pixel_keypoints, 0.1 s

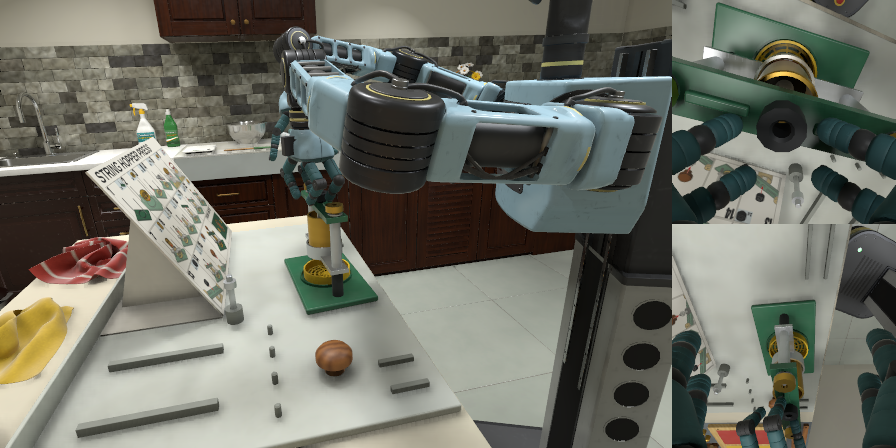R -72 -157 850, 9 99 9, 98 -11 18, 112, tips 18 -66 131, 19 66 131, -19 66 131, -19 -66 131. L -42 -38 701, 4 94 35, 54 27 -80, 45, tips 19 27 112, 19 -34 117, -19 -26 111, -19 27 111. Base. Camera 377, -4 -94 -34

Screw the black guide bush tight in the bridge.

R461308500436395500496388500t500500500i500500500m500500500r500500500 L473366497488472503468462490t500500500i500501498m500500499r500500500
